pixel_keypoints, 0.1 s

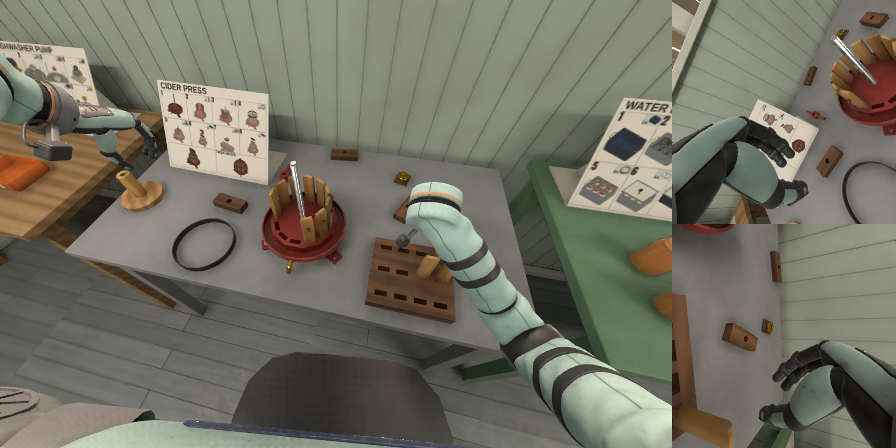R 232 -22 566, 58 41 70, -14 -80 59, 28, tips 13 19 105, 21 59 106, 5 59 106. L -353 -118 434, -18 51 84, -44 72 -53, 27, tips 13 -20 104, 20 -59 105, 5 -59 105. Base. Camera 645, -1 -59 -81

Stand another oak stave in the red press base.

R579445501601497501593473501t500500500 L259305504292411506313390500t500500500i500500500m500500500 B501552434
